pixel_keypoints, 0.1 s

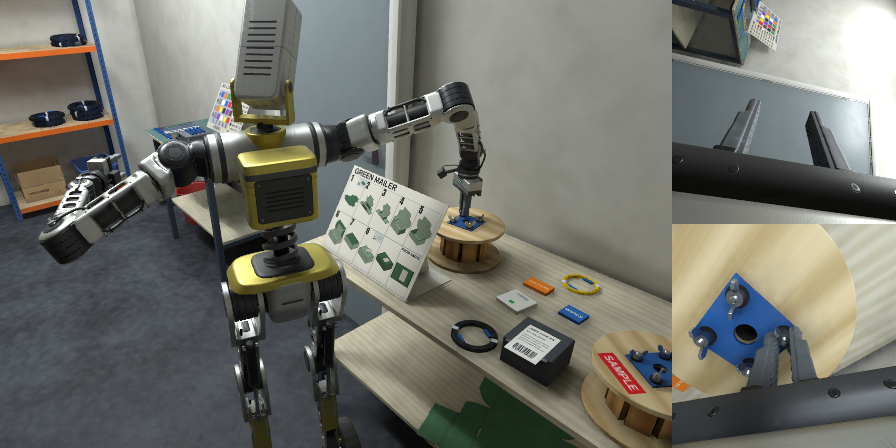R 420 -43 1551, 2 89 45, -20 -44 87, 13. L -673 -180 1466, 7 -45 89, -2 -89 -45, 50. Base. Camera 1620, -2 -89 -46

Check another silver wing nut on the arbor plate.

R630428500627481504625478497 L264434500 B500500500
